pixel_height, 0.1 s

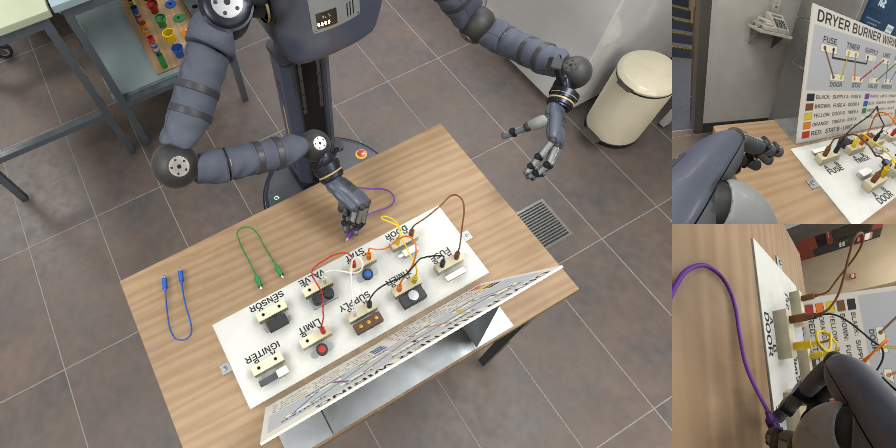R -8 1102 556, -11 81 -57, 92 -13 -36, 0, tips 15 36 125, 16 57 127, 6 43 67, -10 42 60, -22 41 54. L 380 991 690, -76 59 -27, -27 9 96, 96, tips 15 12 123, 21 -106 124, 4 -106 125, -13 -107 122, -28 -104 102. Camera 1131, -4 89 46, 100 4 0

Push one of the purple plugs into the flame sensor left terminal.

R350237028498494497501t500508498i501492497m500500500l501500500 L517152139500500500500
